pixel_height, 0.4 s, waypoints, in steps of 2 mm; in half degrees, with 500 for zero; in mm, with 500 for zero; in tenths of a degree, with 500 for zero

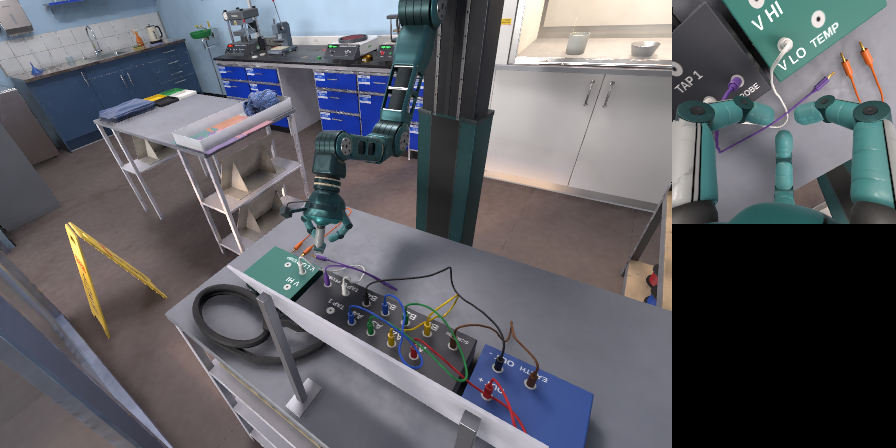R -98 543 644, -17 98 8, 19 -5 98, 23, tips 0 -20 136, 17 10 136, -18 10 137. Base. Camera 1503, -7 60 79, 99 12 0

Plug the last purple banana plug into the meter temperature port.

R320234456521479524500t500501500i500500500m500500500 B500500500
